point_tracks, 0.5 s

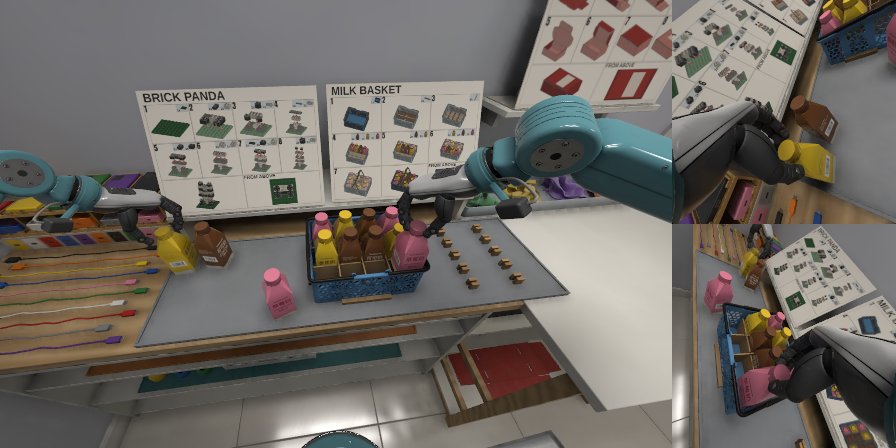R 157 6 428, 1 73 68, -76 -44 48, 22, tips 15 29 124, 22 65 125, 4 67 125. L -399 18 517, 0 72 70, -59 56 -58, 47, tips 15 -16 124, 21 -78 125, 4 -78 125. Camera 513, 0 -72 -69
0: (436.2, 170.4, 0.346)
1: (427.7, 231.4, 0.418)
2: (407.2, 221.5, 0.438)
3: (0.015, 0.029, 0.124)
4: (0.022, 0.065, 0.125)
5: (0.004, 0.067, 0.125)
10: (128.6, 187.9, 0.433)
11: (146.4, 239.6, 0.497)
12: (176.4, 222.8, 0.536)
13: (0.015, -0.016, 0.124)
14: (0.021, -0.078, 0.125)
15: (0.004, -0.078, 0.125)

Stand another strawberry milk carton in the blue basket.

0: (434.9, 175.0, 0.352)
1: (423.1, 232.6, 0.427)
2: (410.1, 226.2, 0.440)
3: (0.018, 0.058, 0.113)
4: (0.020, 0.045, 0.118)
5: (0.005, 0.056, 0.121)
10: (128.5, 187.9, 0.433)
11: (146.4, 239.7, 0.497)
12: (176.4, 222.8, 0.536)
14: (0.021, -0.077, 0.125)
